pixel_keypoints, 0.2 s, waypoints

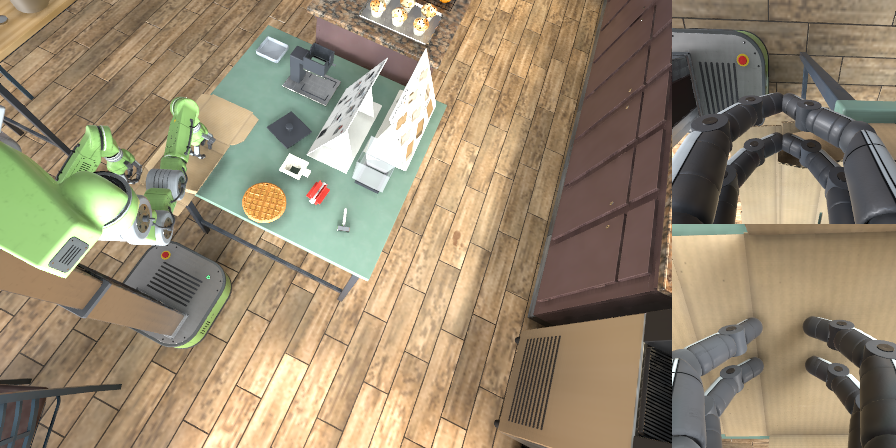R -558 -312 1455, -10 36 93, -41 83 -37, 30, tips 18 -24 147, 18 22 146, -18 26 146, -18 -26 147. L -791 -186 1355, -11 36 93, 42 -82 37, 0, tips 18 3 146, 18 -6 146, -18 -5 146, -18 4 146. Base. Camera 2064, 11 -37 -92

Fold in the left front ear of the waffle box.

R360366509372383510363399506t500497501i500512503m500498501r500492501 L288407498303429498300435498t500475484i500536474m500536475r500464474 B500500500
